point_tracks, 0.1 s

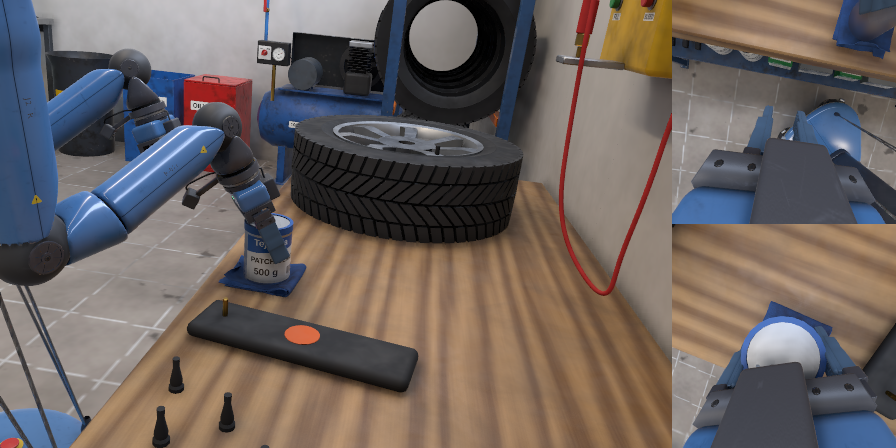R -111 33 1002, 32 82 48, 38 35 -86, 84. L -311 -84 1142, 32 91 28, -14 34 -93, 32. Camera 454, 9 -93 -35
0: (242.9, 183.0, 0.944)
1: (262.3, 231.2, 1.046)
2: (279.4, 254.3, 0.957)
10: (151.9, 121.7, 1.109)
11: (171.6, 183.6, 1.118)
12: (181.9, 176.5, 1.166)

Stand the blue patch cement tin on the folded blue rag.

0: (242.6, 182.8, 0.944)
1: (261.2, 230.1, 1.050)
2: (280.1, 255.4, 0.953)
10: (151.8, 121.7, 1.109)
11: (171.5, 183.6, 1.118)
12: (181.8, 176.6, 1.166)
